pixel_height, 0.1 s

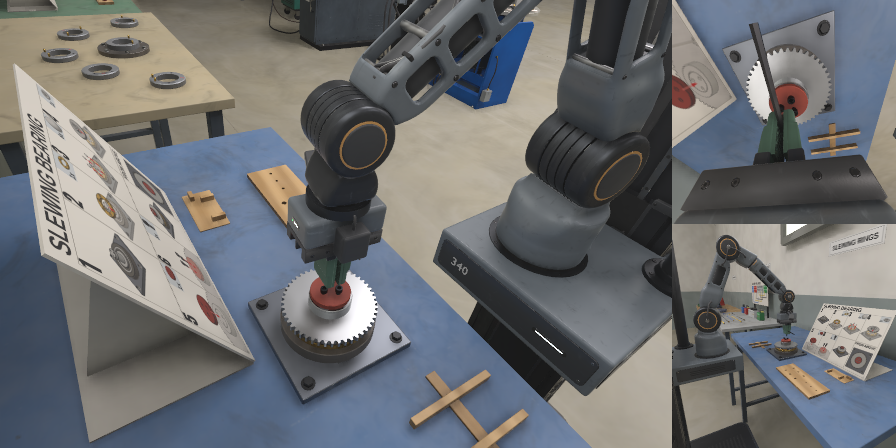R 22 359 349, -1 100 0, 89 1 45, 5. Base. Camera 482, 5 63 77, 100 -8 0

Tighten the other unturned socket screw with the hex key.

R330268124501480499496 B500500500
